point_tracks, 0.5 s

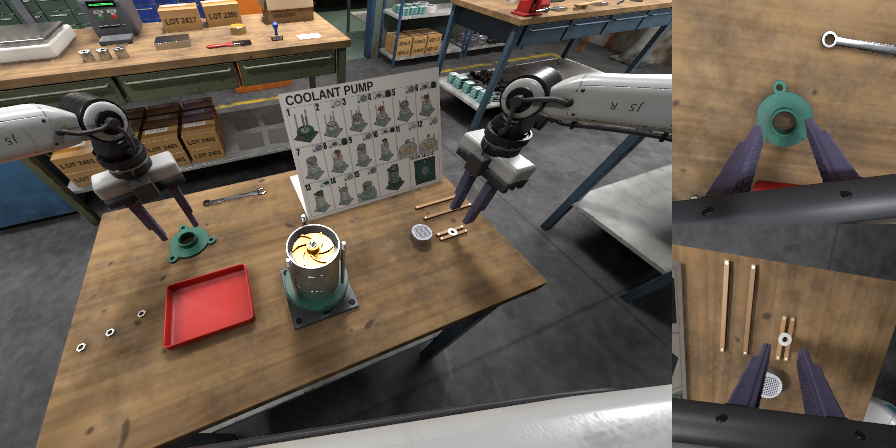R 288 -29 580, 0 64 77, 35 72 -60, 35. L -358 7 578, 0 64 77, 81 -45 38, 56. Base. Head -7 50. Camera 513, 0 -64 -77
0: (486.3, 167.5, 0.487)
1: (454.3, 201.9, 0.596)
2: (470.2, 218.8, 0.563)
10: (146.9, 186.6, 0.486)
11: (194.0, 218.7, 0.593)
12: (158.9, 234.2, 0.564)
base: (0.000, 0.000, 0.000)
head: (-0.122, 0.880)

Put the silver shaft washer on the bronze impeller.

0: (478.1, 181.8, 0.517)
1: (449.1, 212.1, 0.626)
2: (463.8, 228.8, 0.593)
10: (146.7, 186.7, 0.486)
11: (194.0, 218.7, 0.593)
12: (158.9, 234.2, 0.564)
